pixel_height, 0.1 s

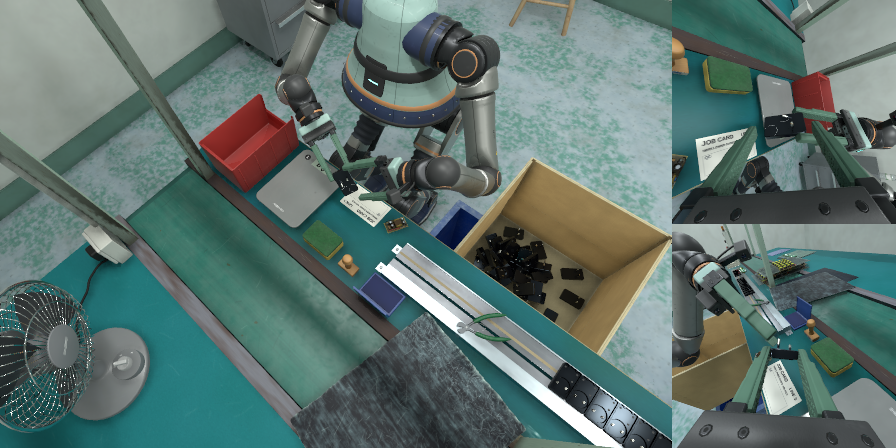R -62 804 546, 42 46 -78, -90 28 -32, 39. L -22 804 514, -79 54 29, -39 -80 45, 80. Camera 964, -8 89 45, 100 9 0

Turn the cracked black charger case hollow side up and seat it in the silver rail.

R338174159512509487491 L360182166482506502500
